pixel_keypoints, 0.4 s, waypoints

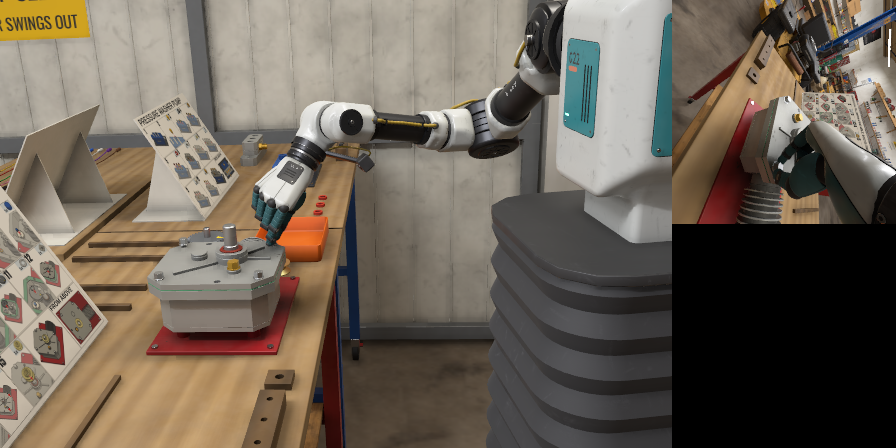R -110 22 1254, -32 83 46, -38 32 -86, 1, tips 15 35 123, 16 58 126, 7 45 63, -10 42 56, -22 42 51. Base. Camera 1442, -4 -94 -32

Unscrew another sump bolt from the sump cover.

R458424518437514500436518502t501514495i503482493m500500500r500500500l500500500 B500500500
